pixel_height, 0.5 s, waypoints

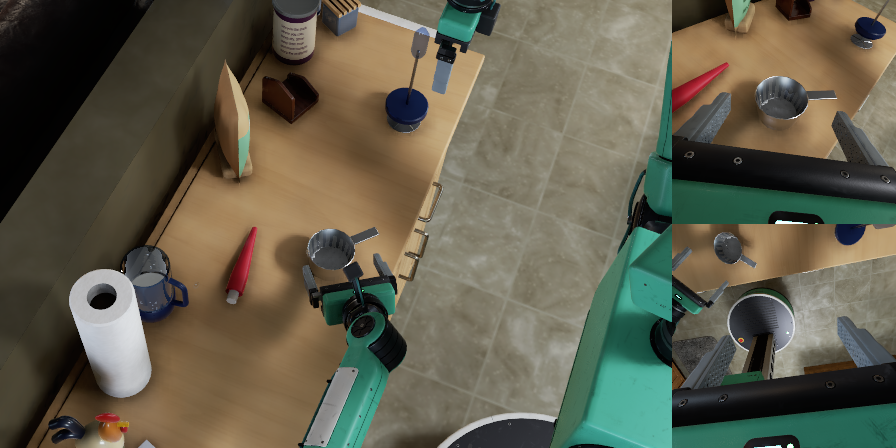R 250 1091 958, 0 100 0, 37 0 93, 110. L 115 1432 786, -20 47 86, 97 0 23, 110. Camera 1542, 6 85 52, 100 -7 0

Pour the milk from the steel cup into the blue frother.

done
